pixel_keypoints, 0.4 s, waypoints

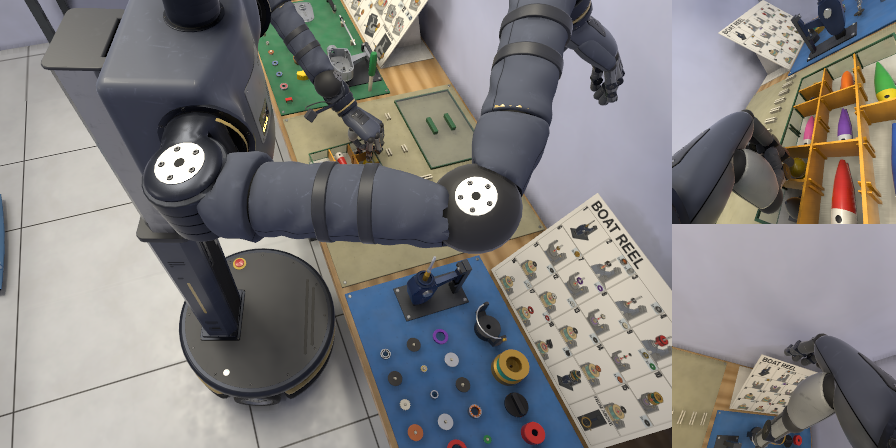R 349 -213 710, -3 53 85, 100 1 2, 96, tips 15 -12 123, 21 106 124, 4 106 125, -13 107 122, -28 104 102. L 88 -182 1243, 20 65 73, -75 -38 54, 0, tips 21 -44 80, 17 -48 125, 6 -43 75, -10 -40 67, -22 -39 60. Base. Camera 1764, 3 -53 -85

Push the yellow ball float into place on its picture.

R762189501t500500500 L523345501526397501532401501t500500500i500500500m500500500r500500500l500500500 B500500500
